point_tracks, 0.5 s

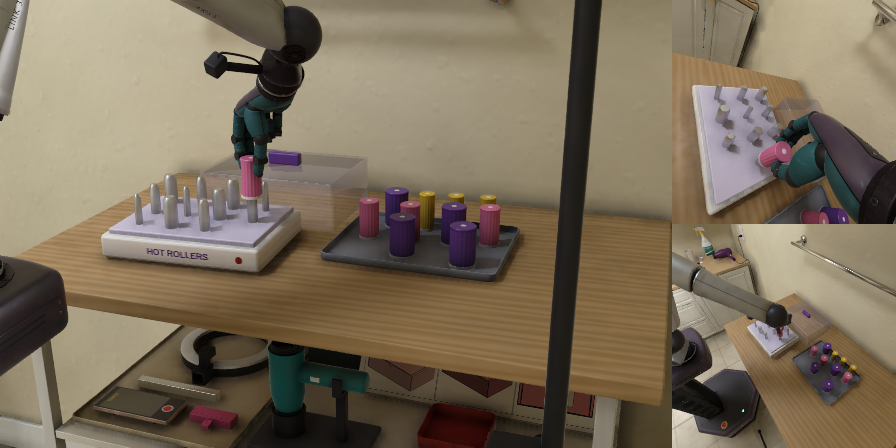R -126 -91 1290, -2 94 34, -45 -31 83, 23, tips 15 27 124, 24 67 125, 6 64 125, -10 43 56, -22 42 51. Base. Camera 488, -2 -94 -34
0: (251.4, 84.5, 1.249)
1: (257.8, 166.7, 1.272)
2: (247.2, 159.4, 1.308)
3: (0.015, 0.027, 0.124)
4: (0.024, 0.067, 0.125)
5: (0.006, 0.064, 0.125)
6: (-0.010, 0.043, 0.056)
7: (-0.022, 0.042, 0.051)
base: (0.000, 0.000, 0.000)

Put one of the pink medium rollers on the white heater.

0: (251.9, 89.2, 1.251)
1: (256.3, 169.8, 1.280)
2: (249.4, 165.0, 1.304)
3: (0.016, 0.043, 0.120)
4: (0.022, 0.057, 0.122)
5: (0.006, 0.057, 0.122)
6: (-0.011, 0.042, 0.056)
7: (-0.022, 0.041, 0.051)
